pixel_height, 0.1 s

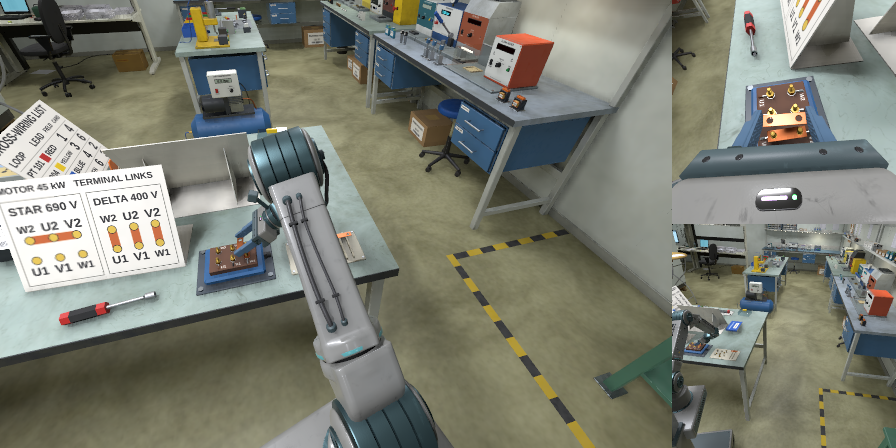R -273 634 603, -79 60 -15, -19 0 98, 59. Base. Camera 722, 0 68 73, 100 0 0

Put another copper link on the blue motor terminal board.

R237244085500492501490 B500500500
